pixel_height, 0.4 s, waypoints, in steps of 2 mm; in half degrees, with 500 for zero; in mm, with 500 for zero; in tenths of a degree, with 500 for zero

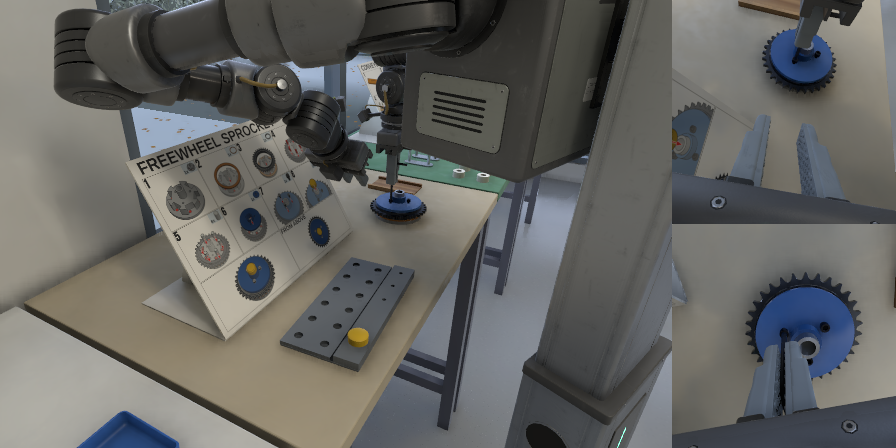R 129 380 979, -1 100 0, 44 0 90, 5. L 39 329 850, 37 71 61, 86 0 -52, 24. Base. Camera 1358, 0 45 89, 100 0 0

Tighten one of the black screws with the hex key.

R391175493500449500496 L355177515
